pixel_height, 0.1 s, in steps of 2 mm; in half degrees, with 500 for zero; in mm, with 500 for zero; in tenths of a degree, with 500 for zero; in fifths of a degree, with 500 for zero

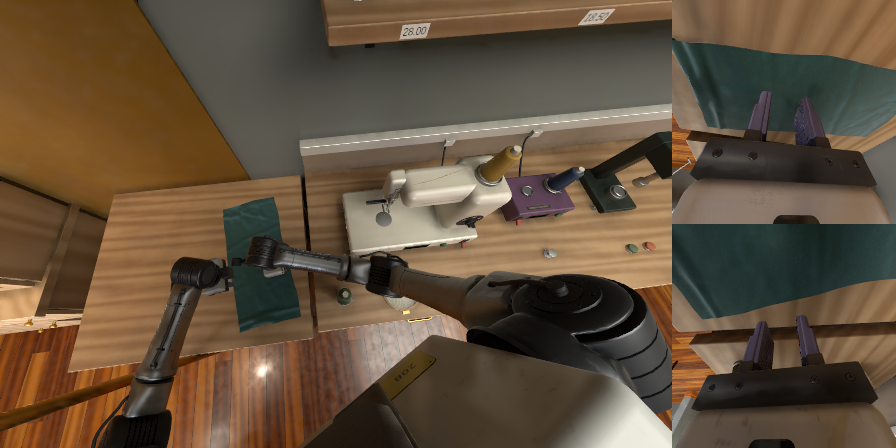R -188 735 144, 0 100 4, -27 -4 96, 31. L -353 738 96, 0 100 4, -27 -4 96, 31. Base. Head -34 69. Camera 849, 0 93 36, 100 0 0

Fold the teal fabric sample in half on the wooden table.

R275251064498500499500 L222265063497500500500
